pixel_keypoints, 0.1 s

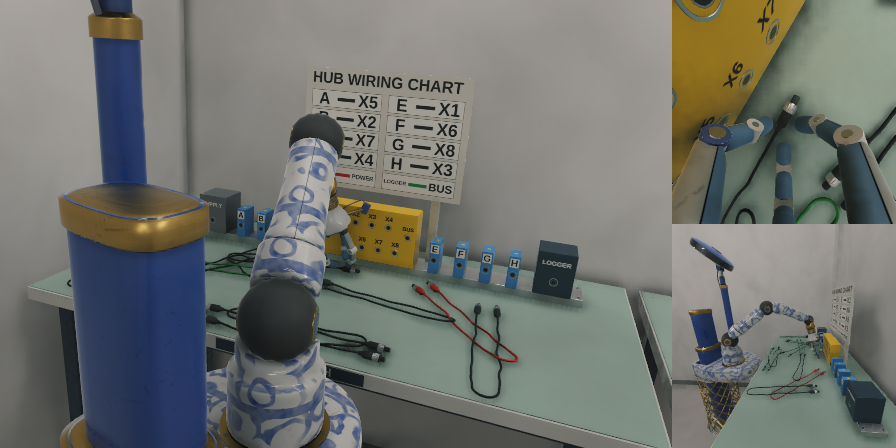R 16 89 1392, 25 88 42, -30 48 -83, 29, tips 0 -22 146, 19 11 147, -19 11 147. Base. Camera 545, 6 -95 -31

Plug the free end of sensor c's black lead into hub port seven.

R494497503509553501504567505t500500500i500500501m500501500 B500500500
